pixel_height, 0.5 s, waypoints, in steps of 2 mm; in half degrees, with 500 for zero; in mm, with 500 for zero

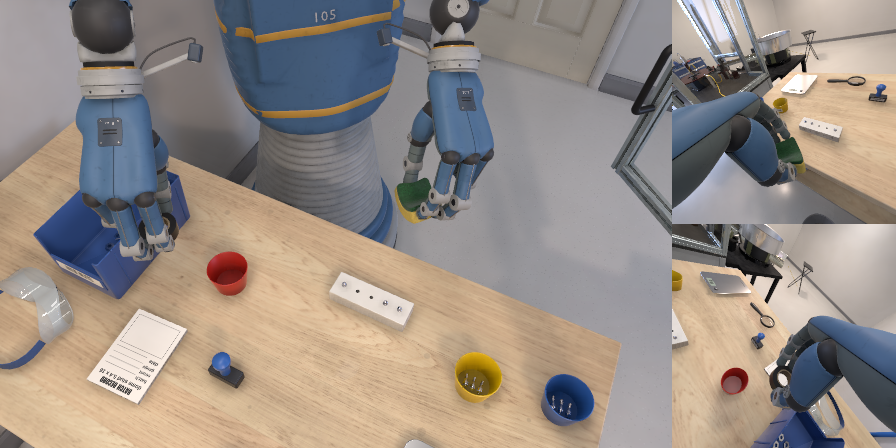R -293 707 546, 0 100 0, 4 0 -100, 51, tips 27 32 198, 42 108 200, 11 111 199, -19 69 90. L 156 760 664, -24 96 -13, -35 4 93, 59, tips 26 -34 199, 42 -119 200, 11 -119 200, -18 -65 105. Camera 1761, 0 79 61, 100 0 0

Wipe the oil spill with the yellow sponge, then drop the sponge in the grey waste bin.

R158224527500500500485t502517497i499491498m500493498r500500500 L416166483508501499485t500494500i500503499m500503500r500500500
